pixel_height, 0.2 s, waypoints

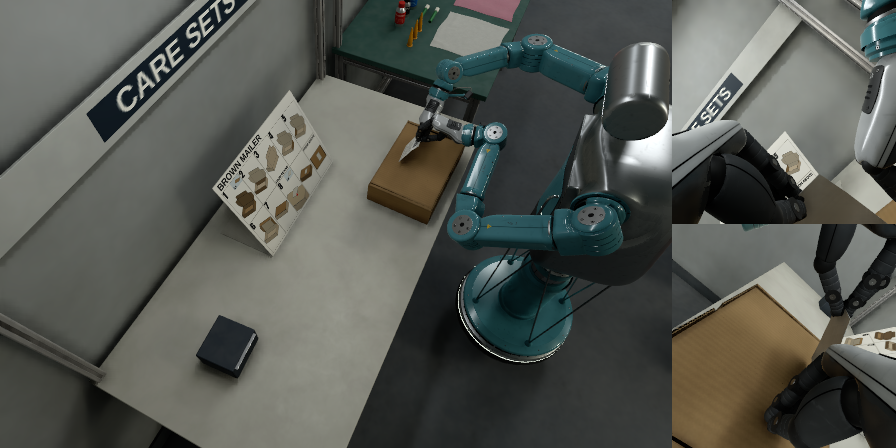R 304 1135 1044, -4 100 -6, -57 -8 -82, 0, tips 15 45 123, 21 49 125, 6 48 124. L 262 1030 953, -62 76 18, 70 65 -30, 0, tips 16 -34 123, 21 -43 123, 4 -44 124. Base. Camera 1228, 0 85 52, 100 0 0

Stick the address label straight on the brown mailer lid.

R424137089500500499501t505527486i498480490m499492495 L419135197t503474489i497519489m502509494 B500500500
